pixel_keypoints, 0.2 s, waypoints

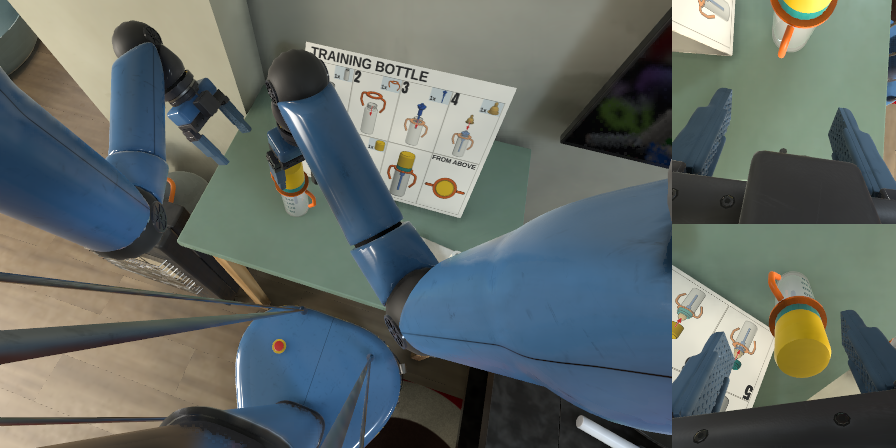R -60 -102 659, -6 34 94, -85 48 -23, 85. L -213 -167 738, 50 56 66, -41 82 -39, 80. Base. Camera 764, 0 -43 -90

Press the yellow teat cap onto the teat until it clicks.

R477373481502410485452449484 L351309500 B500500500
